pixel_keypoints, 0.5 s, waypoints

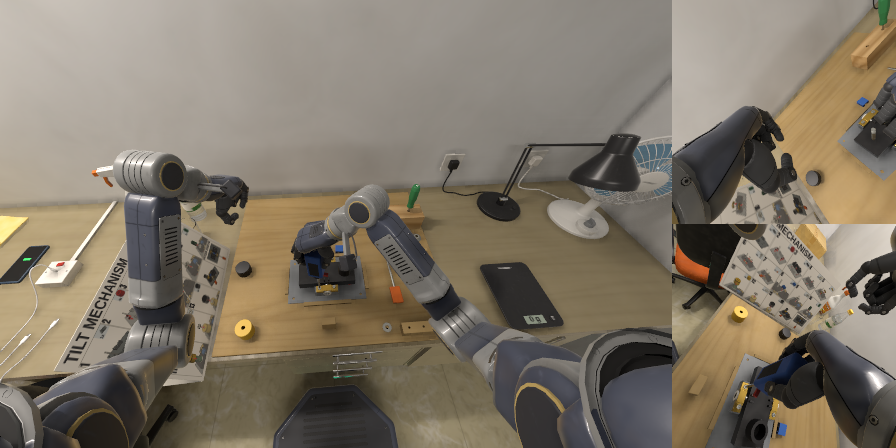R -54 94 613, 1 60 80, -100 -7 6, 35, tips 25 22 124, 21 73 125, 4 71 125, -14 69 121, -28 68 109. L -236 -26 589, 0 64 77, -20 75 -63, 11, tips 18 -29 107, 17 -65 108, 7 -44 74, -10 -40 66, -22 -39 59. Base. Head -4 50. Camera 760, 0 -64 -77

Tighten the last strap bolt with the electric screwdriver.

R473511487485552492470551487t502535487i498479494m500487496r501495499l500500500 L385425499401489503405478496t500500500i500500500m500500500r500500500l500500500 B500500500
